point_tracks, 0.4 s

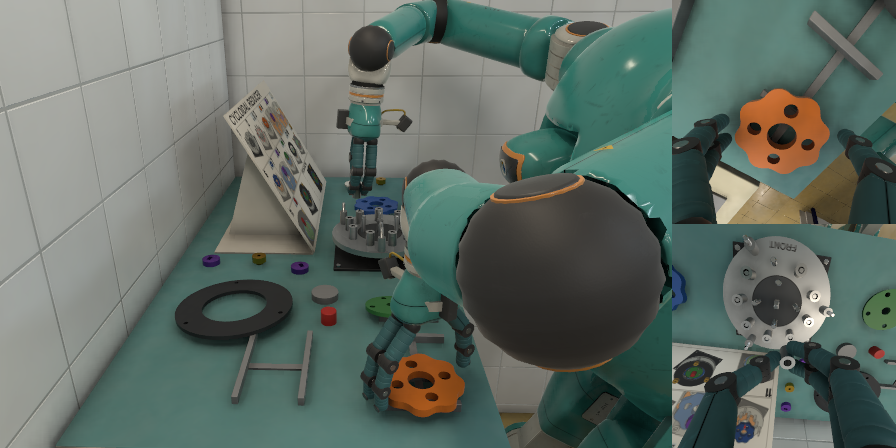R 38 -70 956, -8 92 38, 15 39 -91, 5, tips 0 -11 145, 12 11 146, -12 11 146. L 104 183 649, -1 92 40, 86 -20 47, 119, tips 0 69 145, 12 -67 147, -12 -67 147. Base. Camera 452, 0 -92 -39
0: (363.0, 117.3, 0.910)
1: (354.9, 181.7, 0.967)
2: (357.5, 186.1, 0.944)
3: (0.000, -0.011, 0.145)
4: (0.012, 0.011, 0.146)
5: (-0.012, 0.011, 0.146)
10: (427.6, 287.7, 0.602)
11: (462.7, 355.5, 0.682)
12: (373.2, 392.7, 0.617)
13: (0.000, 0.069, 0.145)
14: (0.012, -0.067, 0.147)
15: (-0.012, -0.067, 0.147)
base: (0.000, 0.000, 0.000)

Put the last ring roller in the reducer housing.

0: (407.7, 120.2, 0.944)
1: (395.1, 184.8, 0.985)
2: (404.0, 187.1, 0.973)
3: (0.000, -0.005, 0.142)
4: (0.012, 0.005, 0.144)
5: (-0.012, 0.006, 0.144)
10: (427.7, 287.6, 0.602)
11: (462.7, 355.5, 0.681)
12: (373.3, 392.6, 0.617)
